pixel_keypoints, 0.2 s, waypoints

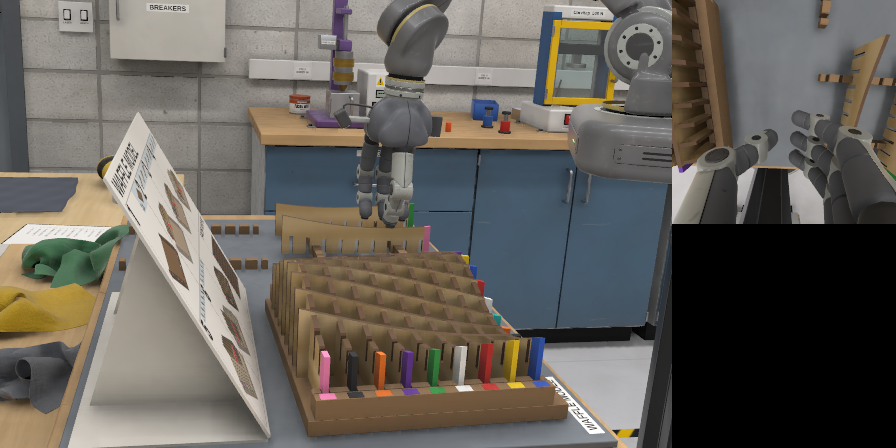R 81 -23 1229, -11 95 28, -18 -30 94, 16, tips 0 -20 176, 30 18 178, 0 19 178, -30 19 178. Base. Camera 428, 5 -96 -27

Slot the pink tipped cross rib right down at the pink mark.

R551366542543478542538468544t500500500i500500500m500500500r500500500
